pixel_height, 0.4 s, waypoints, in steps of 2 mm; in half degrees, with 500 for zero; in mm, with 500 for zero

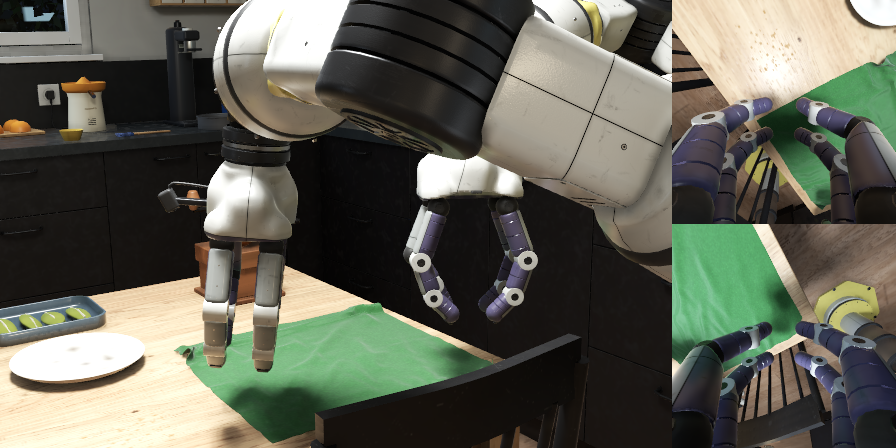R 185 377 1174, 0 100 -10, 100 1 1, 37, tips 29 -31 235, 29 32 235, -29 32 234, -29 -32 235. L -129 377 1027, -11 99 1, -2 -1 100, 38, tips 29 32 235, 29 -32 234, -29 -32 235, -29 32 235. Camera 1232, 0 21 98, 100 2 0

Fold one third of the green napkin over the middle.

R484317422499525499499t500500500i500500500m500500500r500500500 L257358423498526500501t500500500i500499500m500500500r500500500
